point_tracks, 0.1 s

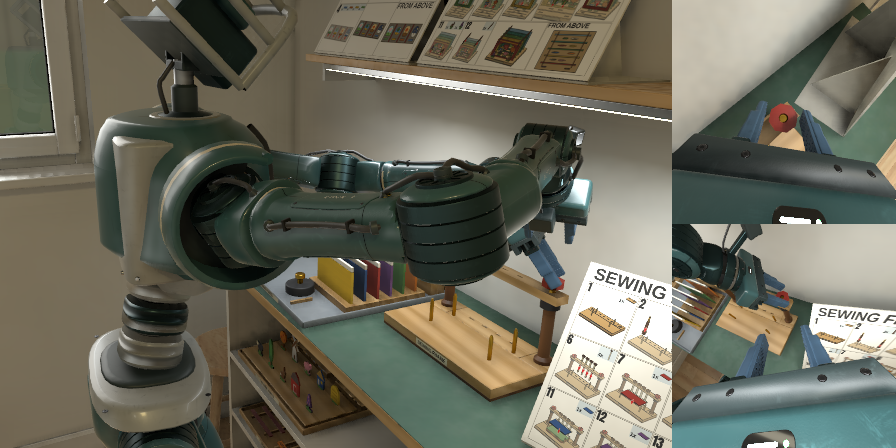R 319 12 954, 30 49 81, 89 15 -42, 47. L 388 92 1129, 54 84 0, -41 26 -87, 47. Base. Camera 615, 2 -95 -30
0: (545.3, 187.5, 0.856)
1: (525.4, 227.3, 0.968)
2: (571.6, 234.2, 0.940)
10: (517.5, 217.7, 1.129)
11: (551.8, 281.2, 1.100)
12: (556.0, 268.7, 1.158)
base: (0.000, 0.000, 0.000)

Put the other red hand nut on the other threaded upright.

0: (545.3, 187.3, 0.856)
1: (525.4, 227.2, 0.968)
2: (571.5, 234.1, 0.940)
10: (517.5, 213.4, 1.127)
11: (551.9, 277.1, 1.096)
12: (556.0, 264.0, 1.158)
